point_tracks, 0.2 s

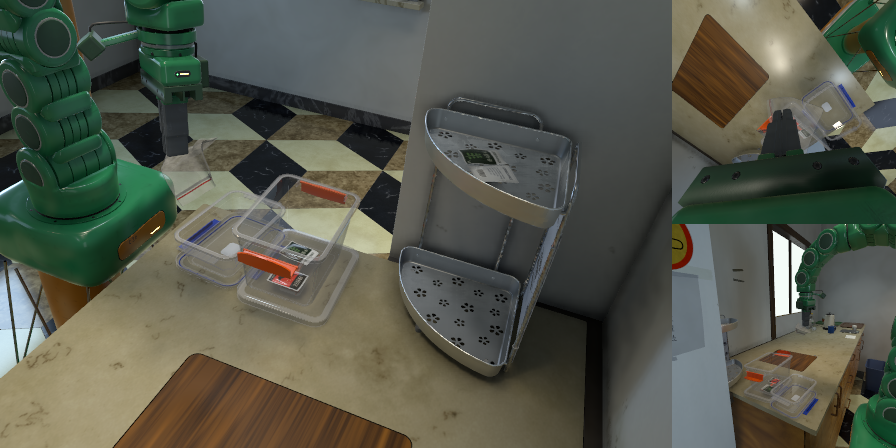R -217 -107 727, -7 87 49, -55 -44 71, 1. Camera 669, 7 -81 -58
0: (167.6, 53.3, 0.668)
1: (177.2, 146.7, 0.719)
2: (171.9, 141.4, 0.734)

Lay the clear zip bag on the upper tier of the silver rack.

0: (191.6, 20.5, 0.661)
1: (202.9, 117.2, 0.712)
2: (195.8, 113.2, 0.725)
